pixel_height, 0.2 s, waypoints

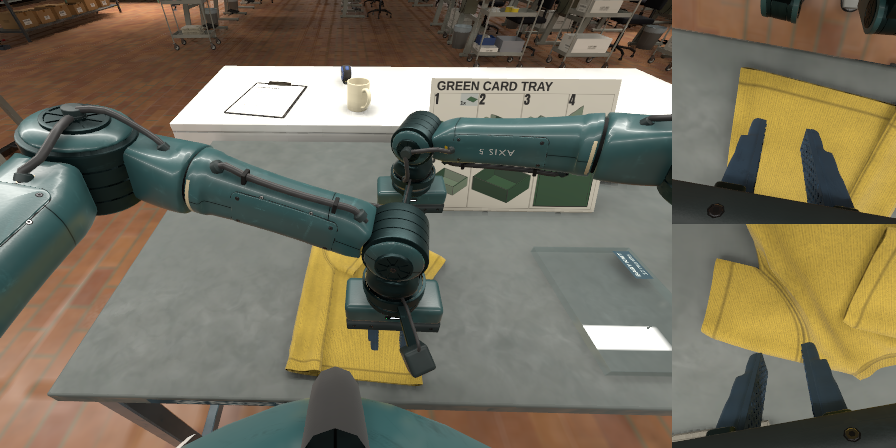R 136 416 422, 9 99 10, -99 8 9, 30. L 77 424 200, 8 100 -1, -99 9 9, 30. Base. Head 0 43. Camera 491, 0 69 73, 100 0 0

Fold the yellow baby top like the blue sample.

R436240061490500509500 L412346059502500510500 B500500500 E503500
